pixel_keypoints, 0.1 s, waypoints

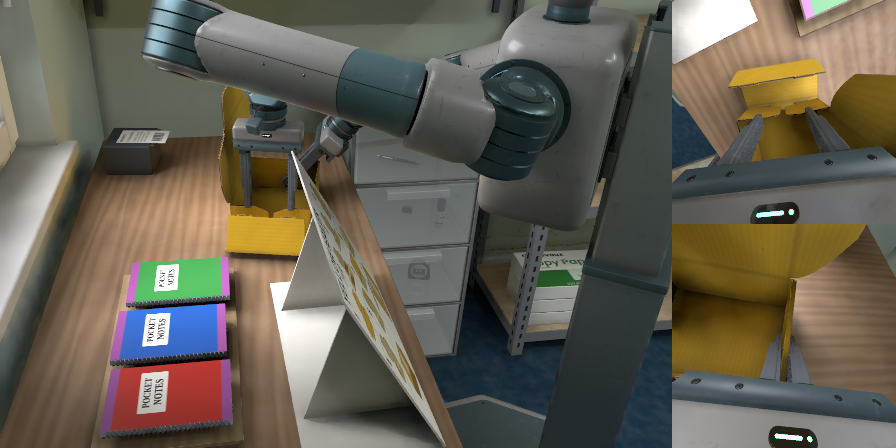R -109 -106 1547, -67 62 41, 4 -51 86, 9. L -132 -45 1331, -4 86 50, -100 -6 3, 74. Base. Camera 1492, 3 -87 -50

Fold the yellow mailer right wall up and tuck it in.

R485381501452435505452428500 L432368494412450494453453494 B500500500
